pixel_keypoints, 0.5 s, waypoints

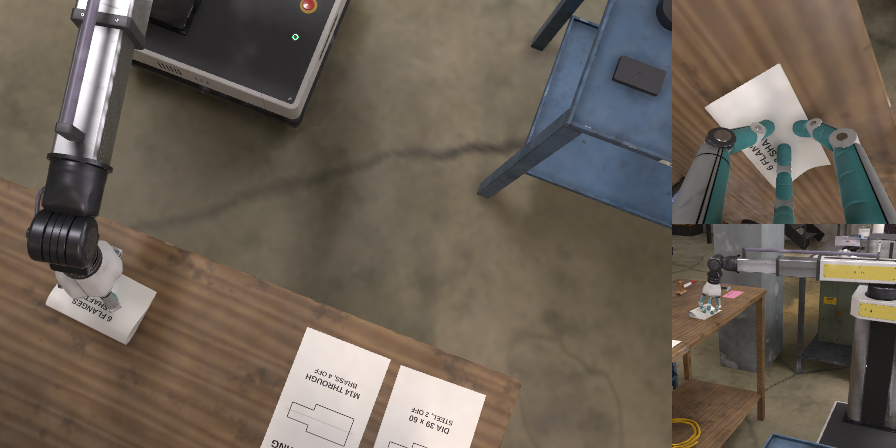R -381 102 1124, -11 34 94, 99 -5 13, 25, tips 0 -21 147, 17 10 146, -18 10 147. Camera 1263, 1 -12 -99

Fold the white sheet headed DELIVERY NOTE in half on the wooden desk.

R250558494231605482291601493t500479500i531517498m482511500
